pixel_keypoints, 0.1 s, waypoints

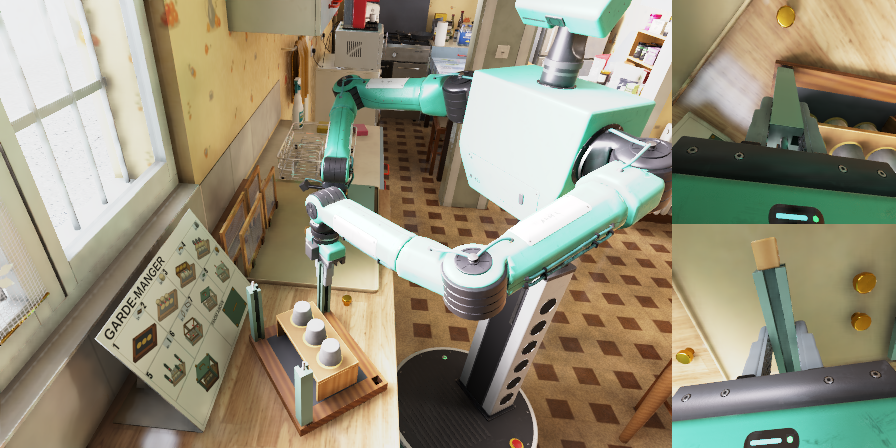R -10 22 1273, -4 83 56, 10 -56 83, 25. L -30 131 1037, -4 83 56, 52 49 -70, 26. Base. Camera 837, 4 -83 -56

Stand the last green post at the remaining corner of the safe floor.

R497458499495511507497505491 L489521502490582511486575493 B500500500
